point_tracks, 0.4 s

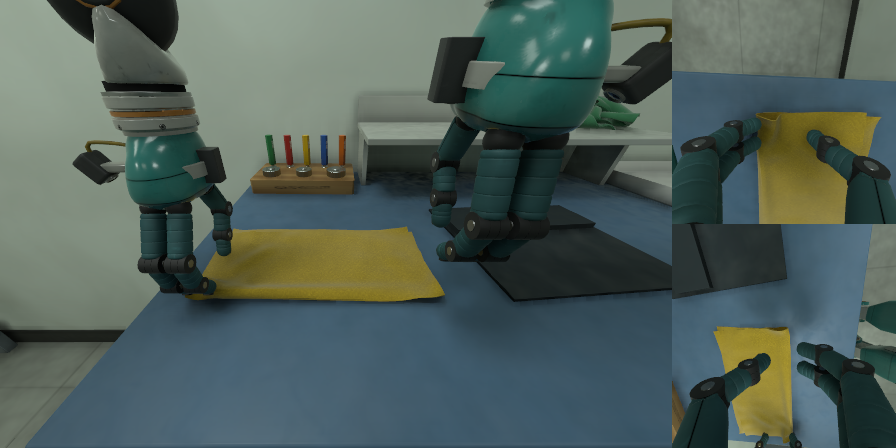R 105 4 202, 0 79 61, 0 61 -79, 28, tips 0 -23 146, 12 22 147, -12 22 147. L -150 46 269, 0 87 50, 0 -50 87, 49, tips 0 34 145, 12 -33 147, -12 -33 146. Base. Head 0 31. Camera 1057, 0 -85 -52
0: (517.4, 63.9, 0.128)
1: (441.3, 212.0, 0.221)
2: (463.3, 245.8, 0.183)
3: (0.000, -0.023, 0.146)
4: (0.012, 0.022, 0.147)
5: (-0.012, 0.022, 0.147)
10: (173.4, 160.8, 0.208)
11: (222.4, 244.4, 0.299)
12: (193.8, 282.4, 0.239)
13: (0.000, 0.034, 0.145)
14: (0.012, -0.033, 0.147)
15: (-0.012, -0.033, 0.146)
base: (0.000, 0.000, 0.000)
head: (-0.002, 0.548)

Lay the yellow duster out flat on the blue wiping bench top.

0: (517.3, 64.1, 0.129)
1: (441.3, 212.1, 0.221)
2: (463.3, 245.8, 0.183)
10: (178.6, 171.3, 0.216)
11: (225.0, 249.4, 0.307)
12: (197.7, 287.9, 0.246)
13: (0.000, 0.035, 0.145)
